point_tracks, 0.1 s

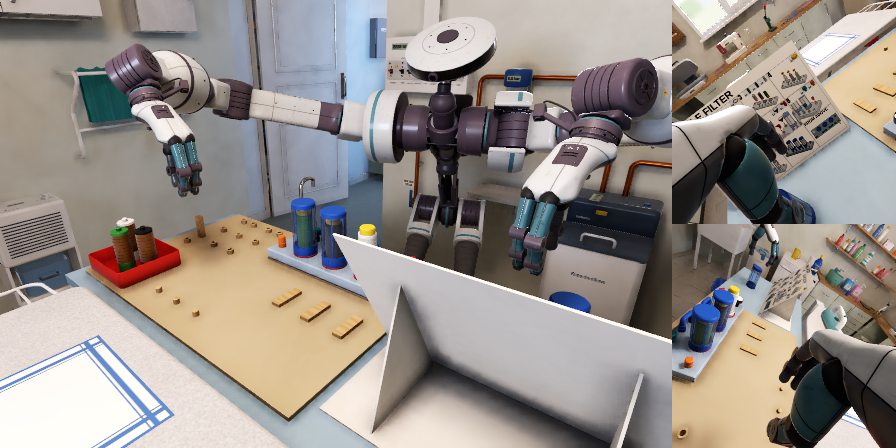R -324 -88 877, 3 92 38, 63 28 -72, 55, tips 21 21 153, 30 96 155, 6 95 155. L 309 38 631, 2 92 39, 72 -28 63, 74, tips 22 -11 154, 30 -105 155, 6 -105 155. Base. Camera 479, -2 -92 -38
0: (171.9, 123.6, 0.831)
1: (175.5, 177.7, 0.903)
2: (188.5, 185.1, 0.850)
3: (0.021, 0.021, 0.153)
4: (0.030, 0.096, 0.155)
5: (0.006, 0.095, 0.155)
10: (553.1, 171.6, 0.584)
11: (550.2, 238.6, 0.661)
12: (525.0, 258.3, 0.602)
13: (0.022, -0.011, 0.154)
14: (0.030, -0.105, 0.155)
15: (0.006, -0.105, 0.155)
base: (0.000, 0.000, 0.000)

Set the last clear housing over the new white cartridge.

0: (171.7, 123.7, 0.831)
1: (175.4, 177.8, 0.904)
2: (188.3, 185.1, 0.850)
3: (0.021, 0.020, 0.153)
10: (576.7, 177.9, 0.568)
11: (569.3, 245.6, 0.646)
12: (550.1, 267.9, 0.582)
